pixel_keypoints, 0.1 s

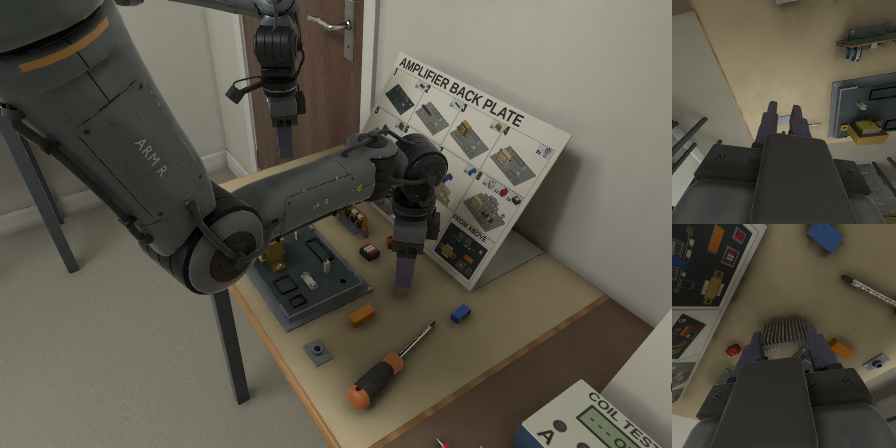R 118 73 843, 0 78 63, -17 62 -77, 59. L -106 -156 1004, 0 78 63, 22 61 -76, 20. Base. Camera 630, 0 -78 -63

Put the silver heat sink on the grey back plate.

R575469488569532485566573493 B500500500
